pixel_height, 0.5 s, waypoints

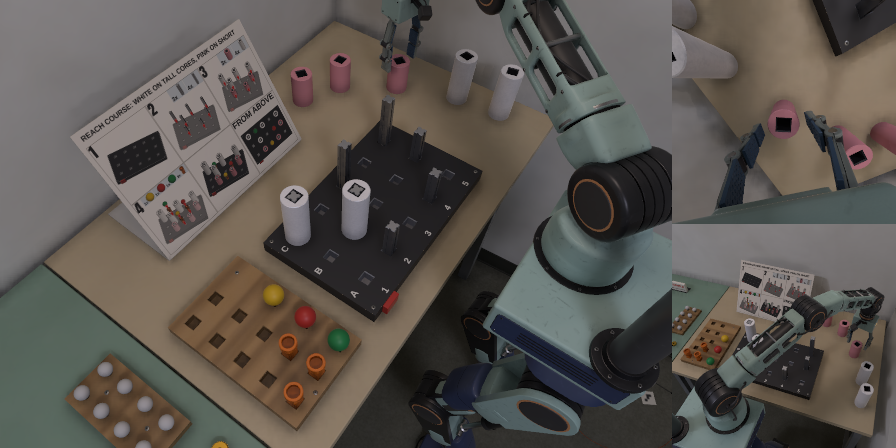R 157 832 1067, 0 100 0, -77 0 -63, 72. Camera 929, 0 82 57, 100 0 0

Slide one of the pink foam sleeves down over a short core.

R397066065500500500500
